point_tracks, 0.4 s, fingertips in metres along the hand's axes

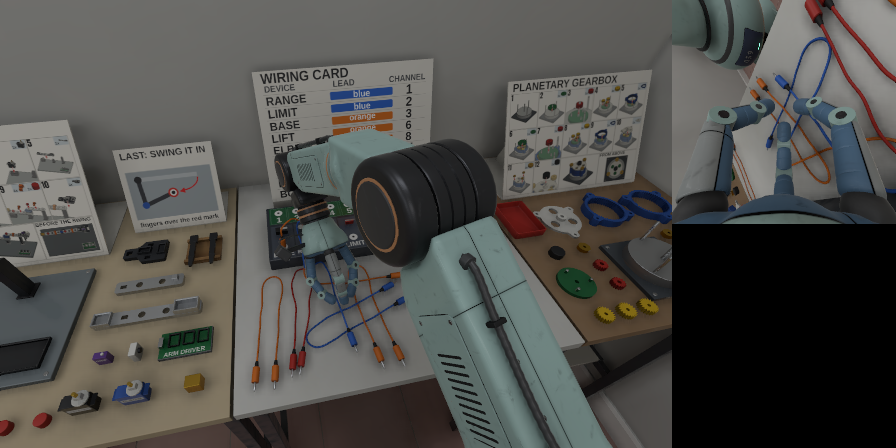R 10 135 619, 32 95 4, -15 1 99, 26, tips 0 -21 146, 18 11 147, -18 11 147. Base. Camera 598, 0 -70 -72
0: (320.1, 234.1, 0.614)
1: (342.3, 296.1, 0.597)
2: (338.2, 291.1, 0.642)
3 thumb: (0.000, -0.021, 0.146)
4 index: (0.018, 0.011, 0.147)
5 middle: (-0.018, 0.011, 0.147)
base: (0.000, 0.000, 0.000)

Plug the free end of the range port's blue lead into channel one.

0: (327.7, 244.9, 0.636)
1: (346.6, 306.5, 0.602)
2: (341.5, 304.0, 0.647)
4 index: (0.019, 0.010, 0.146)
5 middle: (-0.019, 0.011, 0.146)
